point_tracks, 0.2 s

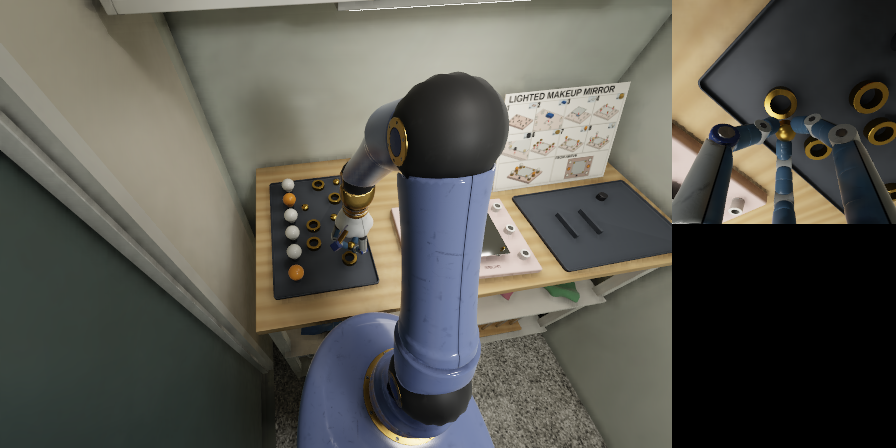R 43 57 770, -1 60 80, -51 -69 51, 15, tips 0 -14 146, 14 9 146, -14 8 145. Base. Camera 706, 0 -60 -80
0: (353.6, 216.5, 0.674)
1: (354.4, 248.6, 0.761)
2: (347.4, 239.2, 0.779)
3: (0.000, -0.014, 0.146)
4: (0.014, 0.009, 0.146)
5: (-0.014, 0.008, 0.145)
base: (0.000, 0.000, 0.000)

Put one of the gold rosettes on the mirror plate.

0: (375.1, 208.8, 0.680)
1: (372.7, 239.4, 0.771)
2: (367.6, 234.5, 0.780)
3: (0.000, 0.000, 0.138)
4: (-0.004, -0.002, 0.135)
5: (0.004, -0.002, 0.135)
